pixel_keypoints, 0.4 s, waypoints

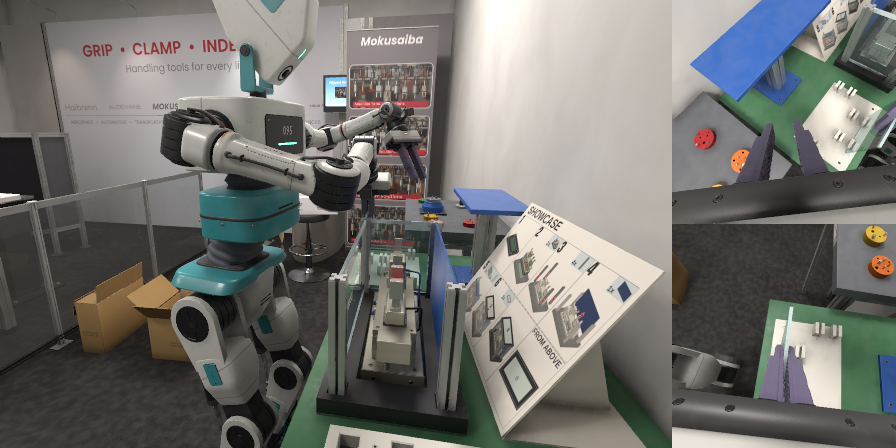R 102 -13 1107, 11 71 70, 98 4 -19, 4. L 273 -159 1198, 32 91 -25, -83 14 -54, 29. Base. Camera 1223, 0 -97 -25

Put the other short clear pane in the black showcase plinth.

R531401472530450474536450475 L567382500 B500500500
